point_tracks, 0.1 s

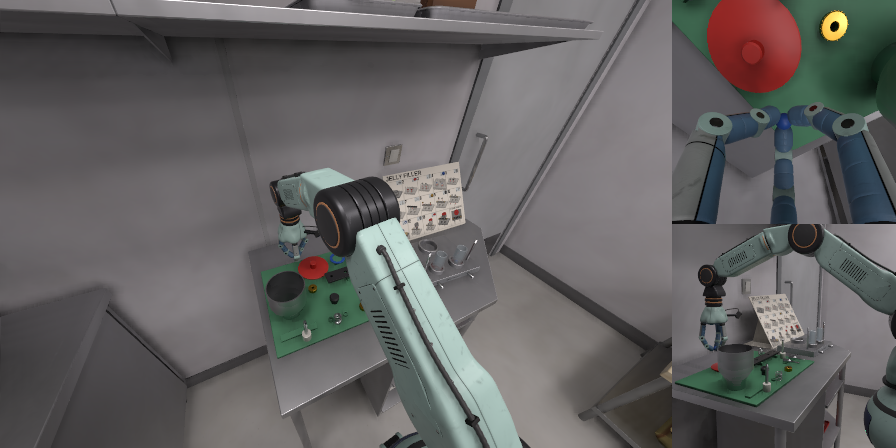R -141 109 781, 0 80 60, -67 45 -60, 9, tips 0 -13 144, 11 6 144, -11 6 144. Base. Camera 665, 0 -80 -60
0: (290.5, 227.2, 0.709)
1: (297.7, 252.1, 0.790)
2: (291.2, 256.5, 0.773)
3: (0.000, -0.013, 0.144)
4: (0.011, 0.006, 0.144)
5: (-0.011, 0.006, 0.144)
base: (0.000, 0.000, 0.000)

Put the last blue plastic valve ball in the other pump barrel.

0: (305.0, 224.4, 0.701)
1: (312.4, 249.1, 0.785)
2: (303.3, 255.1, 0.762)
3: (0.000, 0.012, 0.129)
4: (-0.019, -0.011, 0.119)
5: (0.019, -0.011, 0.120)
